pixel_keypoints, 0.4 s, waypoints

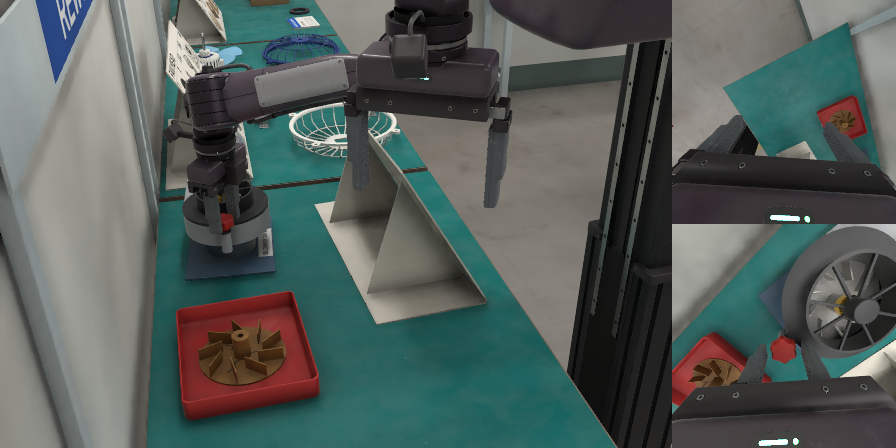R -189 -9 1254, 4 87 50, 41 -47 78, 46. L 80 -37 666, 4 86 50, -94 -14 32, 110. Base. Camera 1514, -4 -86 -50

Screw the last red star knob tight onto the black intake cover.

R379395500381503500393478500 L590243500 B500500500
